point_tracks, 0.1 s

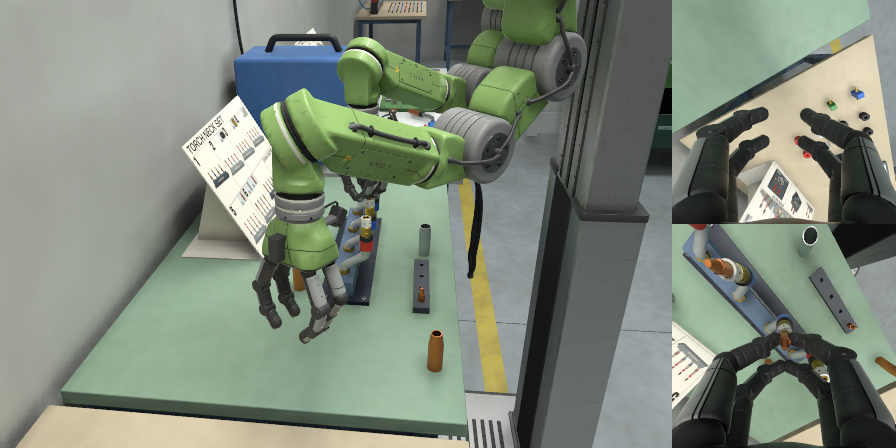R 56 -63 1155, 3 89 45, 70 30 -65, 6, tips 18 -10 146, 18 12 146, -18 6 145, -18 -5 145. L -47 125 755, -2 92 40, 79 26 -55, 34, tips 18 25 147, 18 -25 146, -18 -25 146, -18 25 146. Base. Camera 652, -3 -89 -45
0: (362.2, 133.6, 1.101)
1: (358.1, 189.6, 1.163)
2: (367.4, 193.0, 1.146)
3: (0.018, -0.010, 0.146)
4: (0.018, 0.012, 0.146)
5: (-0.018, 0.006, 0.145)
6: (-0.018, -0.005, 0.145)
10: (298.7, 235.4, 0.707)
11: (314.7, 326.3, 0.740)
12: (283.3, 311.6, 0.770)
13: (0.018, 0.025, 0.147)
14: (0.018, -0.025, 0.146)
15: (-0.018, -0.025, 0.146)
16: (-0.018, 0.025, 0.146)
base: (0.000, 0.000, 0.000)

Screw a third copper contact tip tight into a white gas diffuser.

0: (361.5, 133.0, 1.103)
1: (359.3, 188.9, 1.165)
2: (364.9, 192.2, 1.149)
3: (0.018, 0.007, 0.138)
4: (0.018, -0.011, 0.134)
5: (-0.018, -0.016, 0.133)
6: (-0.018, 0.018, 0.133)
10: (298.9, 235.3, 0.707)
11: (314.9, 326.2, 0.740)
12: (283.5, 311.5, 0.770)
15: (-0.018, -0.024, 0.146)
16: (-0.018, 0.024, 0.146)
base: (0.000, 0.000, -0.001)
